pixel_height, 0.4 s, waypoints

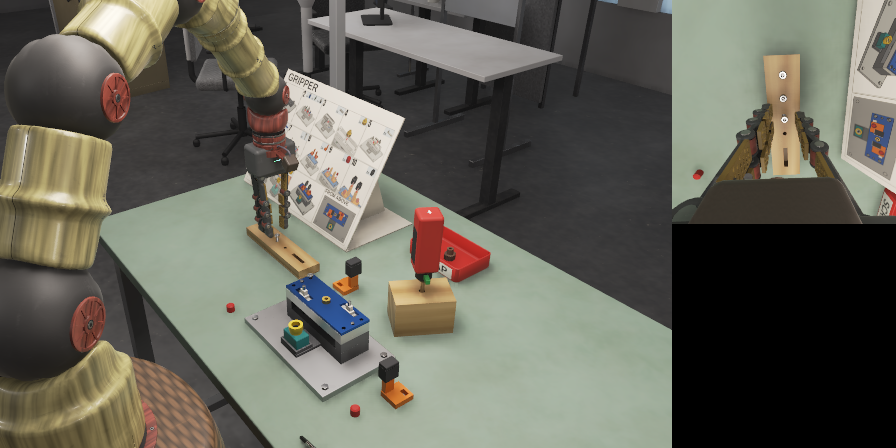R -130 672 1143, 0 100 0, 81 0 59, 30. Camera 735, 0 51 86, 100 0 0

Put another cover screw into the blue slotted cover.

R274227050500500500500
